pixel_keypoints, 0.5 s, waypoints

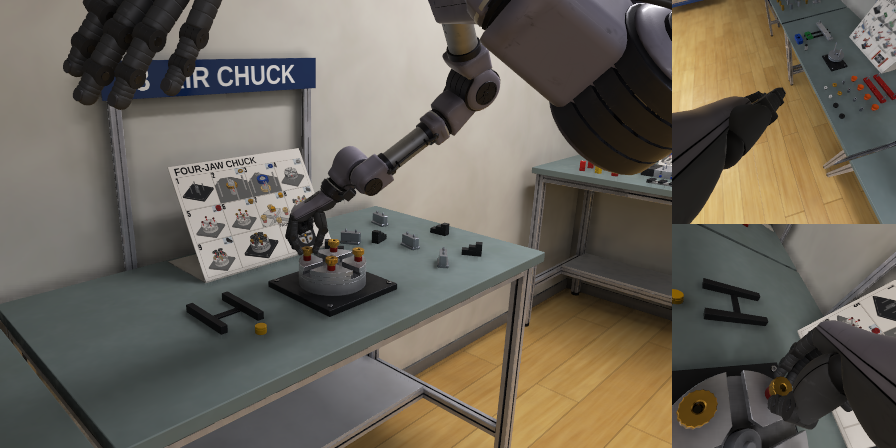R -68 57 1349, -1 96 29, -100 0 -3, 19, tips 15 29 124, 22 63 125, 5 63 125, -12 43 56, -28 40 51. L -108 -137 459, -6 68 73, 64 -54 55, 29, tips 55 -104 74, 30 -143 97, 5 -154 102, -20 -144 98, -44 -120 88. Base. Camera 1410, 1 -95 -30

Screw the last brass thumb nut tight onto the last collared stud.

R470460502476534501466533503t502532487i499482493m500482492r500499500l500499501 L346083503386230500344261505t500500500i500500501m500500500r500500500l500498497 B500500500
